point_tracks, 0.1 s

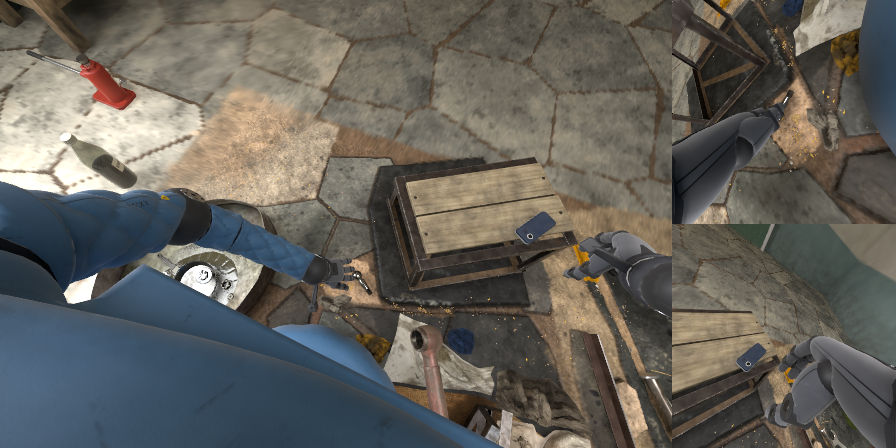R 476 73 523, 0 36 93, 76 -61 23, 50, tips 17 13 124, 27 80 125, 6 80 124, -13 41 66. L -44 167 840, -44 26 86, -88 5 -47, 28, tips 58 -103 74, 33 -142 97, 6 -153 102, -22 -144 97. Camera 964, 0 -36 -93
0: (648.2, 242.7, 0.411)
1: (570.9, 272.4, 0.515)
2: (590.9, 249.2, 0.531)
3: (0.017, 0.013, 0.124)
4: (0.027, 0.080, 0.125)
5: (0.006, 0.080, 0.124)
6: (-0.013, 0.041, 0.066)
10: (338.3, 272.7, 0.737)
11: (313.8, 277.9, 0.829)
12: (327.8, 275.8, 0.851)
13: (0.058, -0.103, 0.074)
14: (0.033, -0.142, 0.097)
15: (0.006, -0.153, 0.102)
16: (-0.022, -0.144, 0.097)

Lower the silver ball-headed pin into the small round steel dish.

0: (648.1, 242.8, 0.411)
1: (570.9, 272.5, 0.515)
2: (590.8, 249.3, 0.531)
3: (0.017, 0.014, 0.124)
4: (0.026, 0.080, 0.125)
5: (0.006, 0.079, 0.124)
10: (341.7, 274.3, 0.739)
11: (316.5, 274.4, 0.834)
12: (330.5, 273.8, 0.855)
14: (0.034, -0.142, 0.097)
15: (0.006, -0.152, 0.102)
